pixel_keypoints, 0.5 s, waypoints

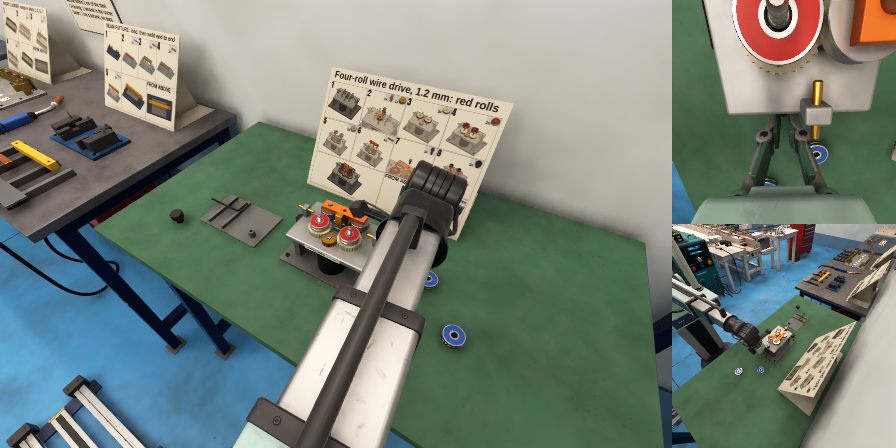R 95 93 599, -16 60 79, 52 -63 58, 9. Base. Camera 546, -2 -69 -72

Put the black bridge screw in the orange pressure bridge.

R581457359556535381562522379
